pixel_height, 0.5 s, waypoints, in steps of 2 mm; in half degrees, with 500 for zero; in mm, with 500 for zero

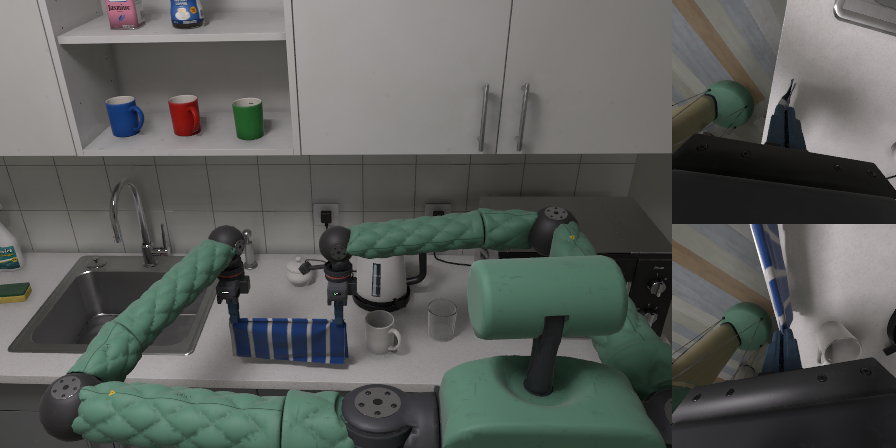R -20 943 1206, -1 100 -7, 6 7 100, 2. L -284 943 1222, 0 100 -7, 6 7 100, 2. Camera 2027, -1 49 87, 100 3 0

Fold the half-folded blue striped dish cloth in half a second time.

R337340531495500499498 L230338531495500500498
